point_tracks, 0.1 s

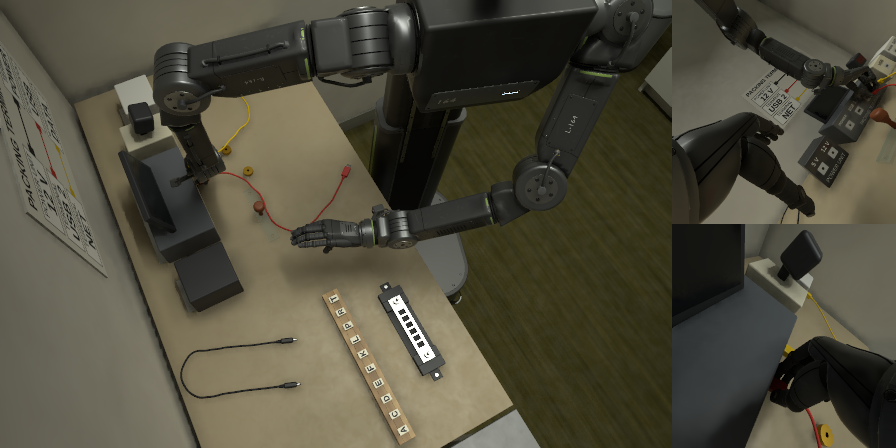R -345 -121 1322, -5 50 87, -38 -81 44, 11, tips 10 25 105, 19 48 105, 5 50 104, -9 36 47, -18 35 43. L -55 41 1142, -73 43 53, 68 39 62, 81, tips 13 10 103, 18 -89 104, 3 -90 105, -11 -90 102, -24 -88 86. Base. Camera 1198, 1 -42 -91
0: (192.9, 147.1, 1.218)
1: (203.2, 180.8, 1.315)
2: (200.1, 171.5, 1.329)
3: (0.010, 0.025, 0.105)
4: (0.019, 0.048, 0.105)
5: (0.005, 0.050, 0.104)
6: (-0.009, 0.036, 0.047)
7: (-0.018, 0.035, 0.043)
10: (350.2, 217.8, 1.078)
11: (325.9, 249.3, 1.173)
12: (293.8, 232.9, 1.111)
13: (0.013, 0.010, 0.103)
14: (0.018, -0.089, 0.104)
15: (0.003, -0.090, 0.105)
16: (-0.011, -0.090, 0.102)
17: (-0.024, -0.088, 0.086)
base: (0.000, 0.000, 0.000)

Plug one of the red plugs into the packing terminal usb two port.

0: (190.9, 148.0, 1.217)
1: (200.8, 180.0, 1.316)
2: (198.7, 173.9, 1.326)
3: (0.017, 0.048, 0.096)
4: (0.018, 0.036, 0.100)
5: (0.005, 0.041, 0.101)
6: (-0.009, 0.035, 0.047)
10: (350.0, 217.9, 1.078)
11: (325.8, 249.4, 1.173)
12: (293.7, 233.0, 1.111)
15: (0.003, -0.089, 0.105)
